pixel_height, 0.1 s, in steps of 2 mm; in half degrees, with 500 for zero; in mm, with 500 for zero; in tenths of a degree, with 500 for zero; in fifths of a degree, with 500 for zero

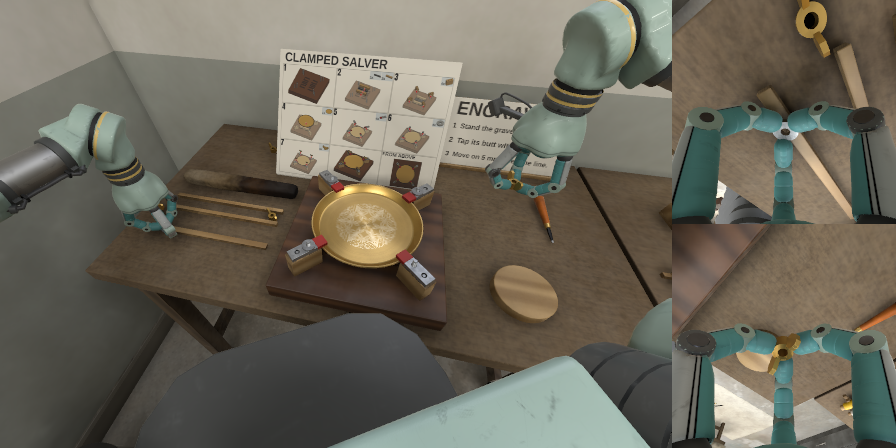R 320 332 377, 0 100 0, 99 0 11, 13, tips 0 -16 132, 13 7 132, -11 6 132. L -389 480 407, 0 100 0, 22 0 98, 16, tips 0 13 132, 10 -5 132, -20 -12 132. Base. Head -17 49. Camera 1288, 0 75 66, 100 0 0

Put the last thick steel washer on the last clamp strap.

R511186478500500500487t500504497i496495497m502498498 L163225407500500500485t500499499i497501497m504504498 B500500500 E501500
